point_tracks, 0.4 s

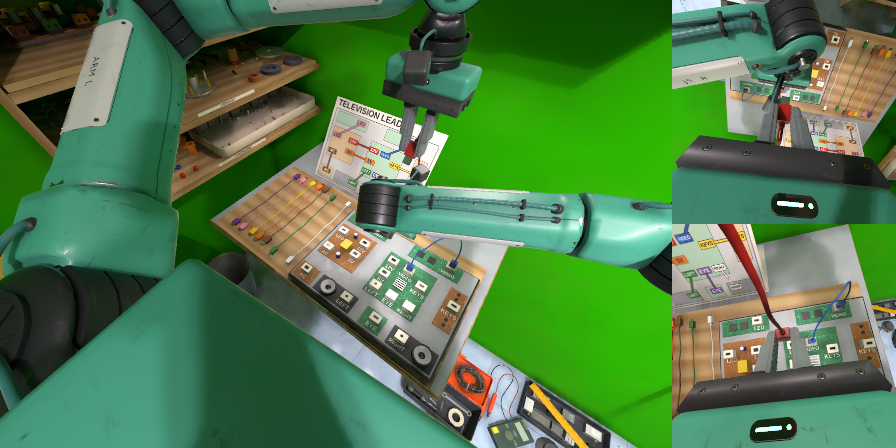R 154 -6 623, 40 10 91, 79 47 -40, 17. L 124 -126 428, 1 64 77, -79 -47 40, 17. Base. Head 32 50. Camera 706, 0 -64 -77
0: (389.7, 213.4, 0.514)
1: (393.9, 216.8, 0.630)
2: (407.9, 224.1, 0.615)
10: (432.8, 61.5, 0.335)
11: (401.9, 140.1, 0.435)
12: (422.8, 148.3, 0.420)
base: (0.000, 0.000, 0.000)
head: (0.560, 0.868)

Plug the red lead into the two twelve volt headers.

0: (387.3, 232.6, 0.556)
1: (394.6, 233.5, 0.670)
2: (401.7, 237.4, 0.662)
10: (389.4, 112.4, 0.422)
11: (378.0, 167.5, 0.523)
12: (387.0, 171.6, 0.515)
head: (0.560, 0.867)
